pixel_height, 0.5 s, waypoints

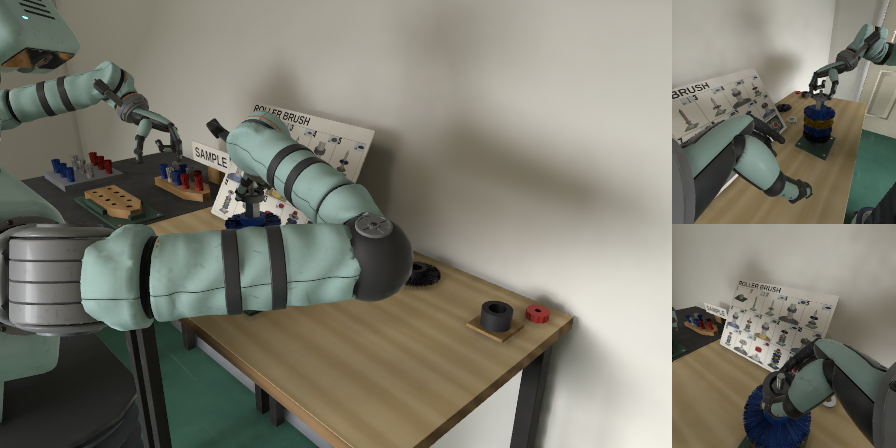R -147 335 923, -51 77 39, 60 0 80, 24, tips 13 12 104, 12 60 105, 6 38 52. L -348 316 1066, 10 77 -64, -99 0 -16, 41, tips 12 -2 104, 12 -76 106, 5 -37 62. Base. Camera 537, 0 39 92, 100 0 0

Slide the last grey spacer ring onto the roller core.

R251203180500500500485t501516497i502483496m500500500 L159157222t500499500i500500500m500500499 B500500500
